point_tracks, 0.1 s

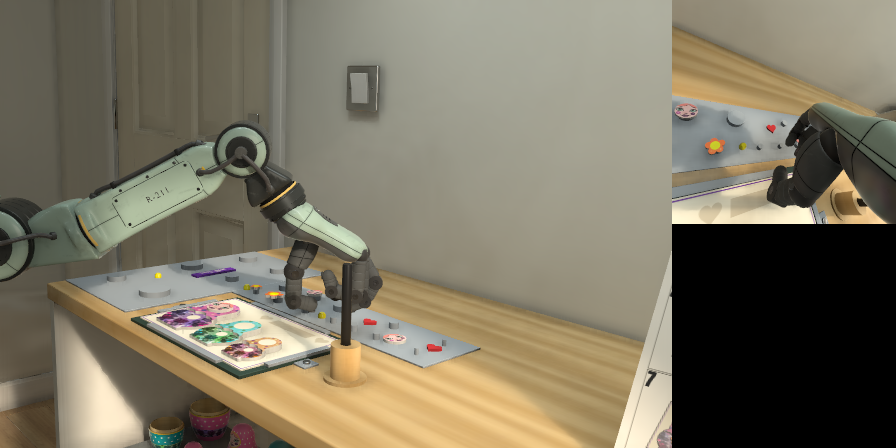R -6 126 1042, -3 98 18, 100 2 8, 23, tips 22 27 129, 22 86 131, 8 52 90, -13 48 79. Camera 1140, 3 -98 -18
0: (332.9, 228.5, 1.021)
1: (315.2, 312.4, 1.040)
2: (345.6, 312.5, 1.043)
3: (0.022, 0.027, 0.129)
4: (0.022, 0.086, 0.131)
5: (0.008, 0.052, 0.090)
6: (-0.013, 0.048, 0.079)

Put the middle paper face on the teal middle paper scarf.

0: (348.7, 229.6, 1.012)
1: (331.3, 314.7, 1.029)
2: (361.6, 313.4, 1.038)
